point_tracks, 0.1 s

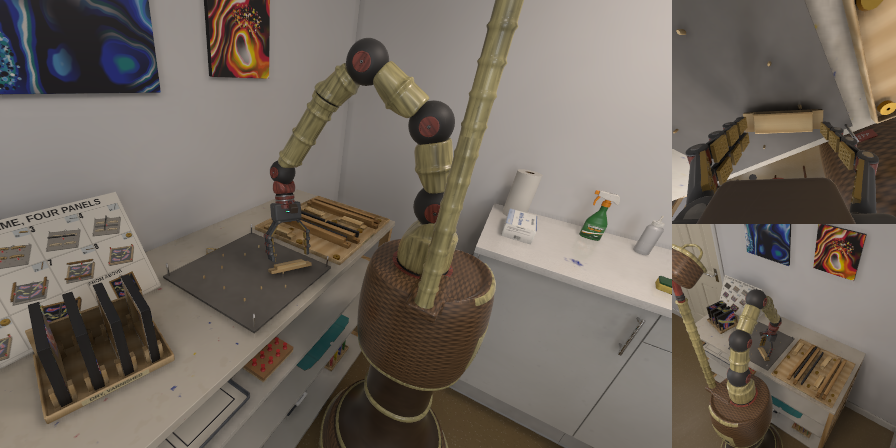R -157 105 1080, 6 98 17, 87 -13 47, 112. Base. Camera 1515, 10 -89 -45
0: (285.7, 218.9, 1.060)
1: (269.8, 257.3, 1.049)
2: (306.4, 250.5, 1.111)
base: (0.000, 0.000, 0.000)

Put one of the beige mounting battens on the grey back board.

0: (285.2, 220.1, 1.062)
1: (269.7, 258.7, 1.050)
2: (306.2, 251.5, 1.112)
